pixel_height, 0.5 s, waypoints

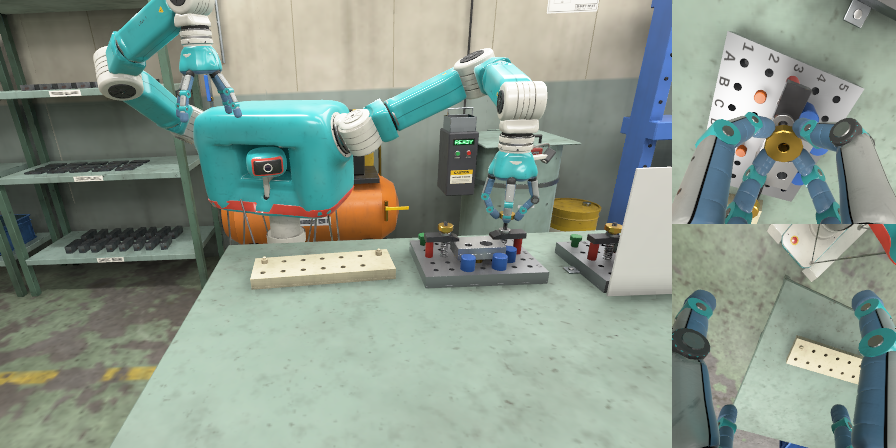R -271 75 863, 0 100 0, 93 0 -36, 126, tips 0 -73 123, 72 0 123, 0 72 123, -72 0 123. L 328 282 746, 0 100 0, 92 0 -39, 24, tips 0 19 123, 19 0 123, 0 -18 123, -18 0 123. Base. Camera 395, -1 36 93, 100 4 0

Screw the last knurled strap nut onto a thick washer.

R207111320 L506215108500500500485t500490495i485501493m501514494r513501494 B500500500
